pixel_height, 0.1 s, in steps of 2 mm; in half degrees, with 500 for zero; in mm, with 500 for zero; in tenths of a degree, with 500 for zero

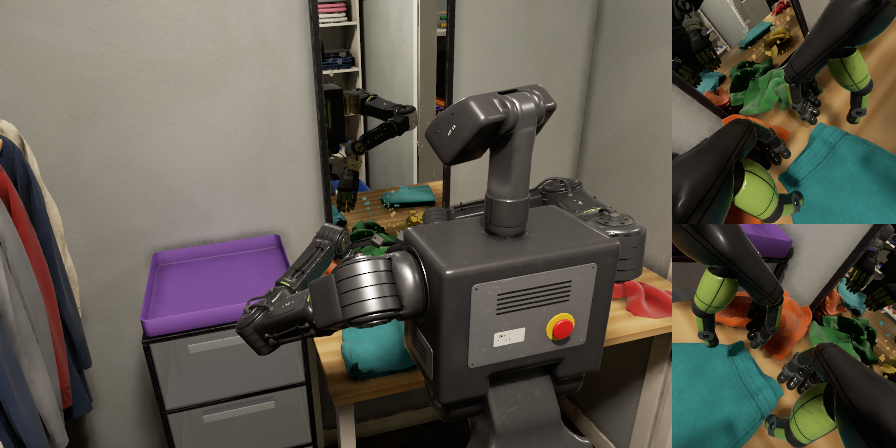R 121 710 1227, -11 99 -9, -62 0 79, 39, tips 15 20 124, 21 74 125, 4 74 126, -13 75 122, -27 77 109. L 24 707 1203, 14 99 -3, -21 0 -98, 41, tips 15 -19 125, 21 -75 125, 4 -75 125, -13 -75 122, -28 -77 109. Base. Camera 1580, -2 40 92, 100 6 0

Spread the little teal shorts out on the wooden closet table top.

R394280434500500500501t500499500i500500500m500500500r500500500l500500500 L360286435500500500501t500499500i500500500m500501500r500500500l500500500
